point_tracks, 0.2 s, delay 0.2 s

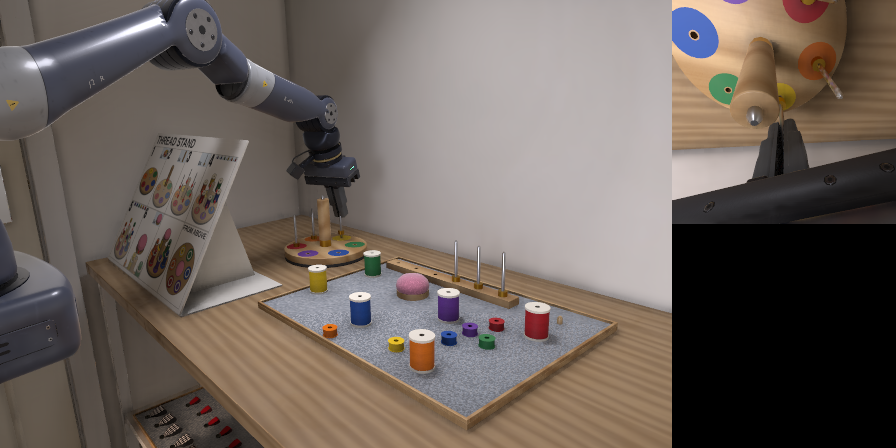R 10 -29 1125, 22 85 48, -83 -10 55, 4. Base. Camera 333, -5 -97 -25
0: (326.9, 159.9, 1.067)
1: (344.1, 210.0, 1.118)
2: (335.0, 209.1, 1.132)
base: (0.000, 0.000, 0.000)

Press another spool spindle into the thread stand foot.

0: (327.2, 164.5, 1.069)
1: (343.6, 214.2, 1.121)
2: (336.0, 213.4, 1.133)
